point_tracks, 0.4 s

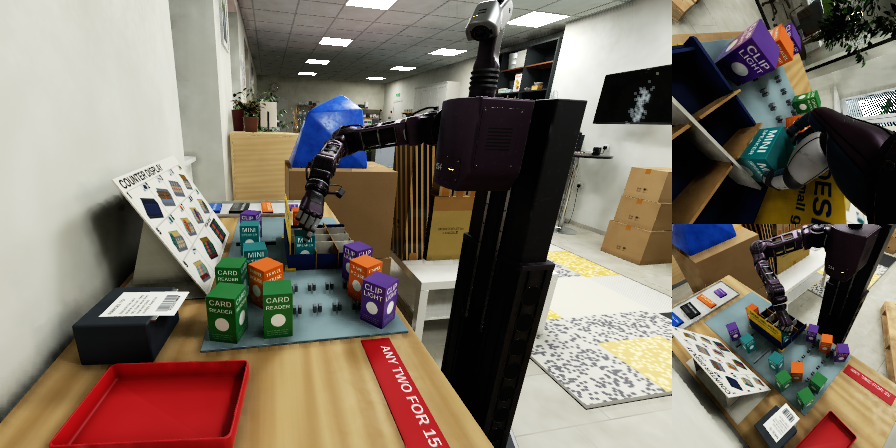R -83 28 857, -44 87 21, 19 31 -93, 31, tips 14 9 104, 13 68 105, 5 38 53, -9 36 47, -18 35 42. Base. Camera 386, 4 -95 -30
0: (323.2, 193.4, 0.833)
1: (302.9, 230.4, 0.881)
2: (304.8, 237.0, 0.833)
3: (0.014, 0.009, 0.104)
4: (0.013, 0.068, 0.105)
5: (0.005, 0.038, 0.053)
6: (-0.009, 0.036, 0.047)
7: (-0.018, 0.035, 0.042)
base: (0.000, 0.000, 0.000)

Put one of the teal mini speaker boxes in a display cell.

0: (323.2, 193.5, 0.833)
1: (302.8, 230.5, 0.882)
2: (304.7, 237.2, 0.833)
3: (0.014, 0.007, 0.105)
4: (0.013, 0.070, 0.105)
